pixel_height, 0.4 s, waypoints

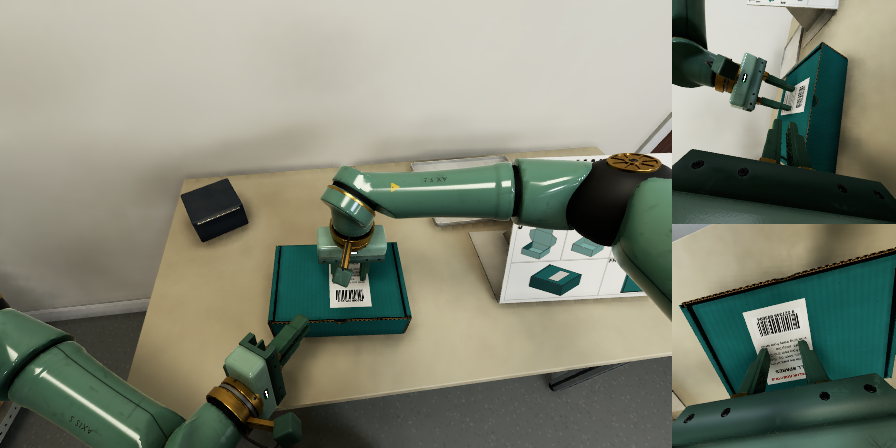R 25 516 307, 0 100 0, -100 0 -4, 40. L -56 473 187, 50 24 83, 3 95 -30, 8. Base. Head 0 50. Camera 609, 0 77 64, 100 0 0

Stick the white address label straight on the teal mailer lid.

R348274089 L299325135500500500501
